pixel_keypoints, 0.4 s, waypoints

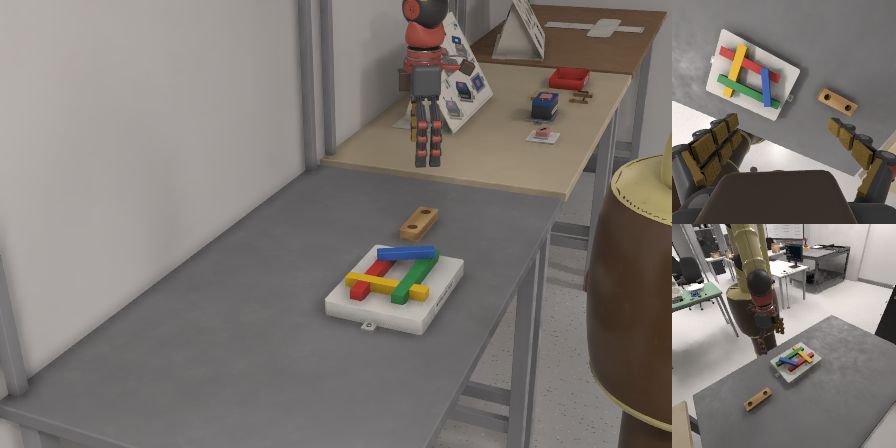R 163 -134 1631, 2 91 41, -7 -41 91, 132. Base. Camera 811, -3 -91 -42

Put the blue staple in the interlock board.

done
